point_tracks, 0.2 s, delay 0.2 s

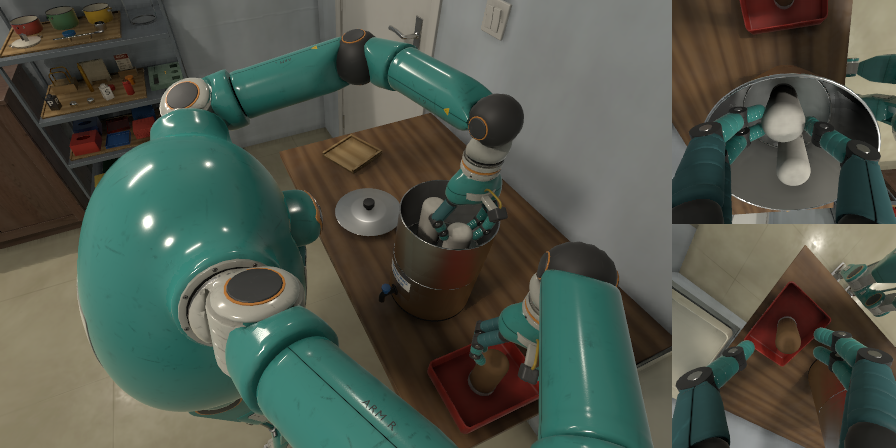R 269 214 586, 3 68 73, -91 -29 30, 66, tips 0 -42 145, 12 41 147, -12 41 147. L 228 14 700, 3 67 74, -98 17 -11, 39, tips 0 29 145, 12 -28 146, -12 -27 146. Base. Camera 770, -3 -68 -74
0: (537.3, 323.8, 0.498)
1: (538.8, 372.6, 0.573)
2: (480.7, 350.3, 0.599)
3: (0.000, -0.042, 0.145)
4: (0.012, 0.041, 0.147)
5: (-0.012, 0.041, 0.147)
10: (474.2, 181.6, 0.612)
11: (443.4, 233.2, 0.697)
12: (473.5, 227.9, 0.704)
13: (0.000, 0.029, 0.145)
14: (0.012, -0.028, 0.146)
15: (-0.012, -0.027, 0.146)
base: (0.000, 0.000, 0.000)

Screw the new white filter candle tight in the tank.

0: (537.1, 324.0, 0.498)
1: (538.7, 372.8, 0.573)
2: (480.5, 350.5, 0.599)
5: (-0.012, 0.042, 0.147)
10: (474.2, 181.6, 0.610)
11: (441.8, 233.6, 0.695)
12: (475.1, 227.7, 0.702)
13: (0.000, 0.031, 0.145)
14: (0.012, -0.031, 0.147)
15: (-0.012, -0.031, 0.147)
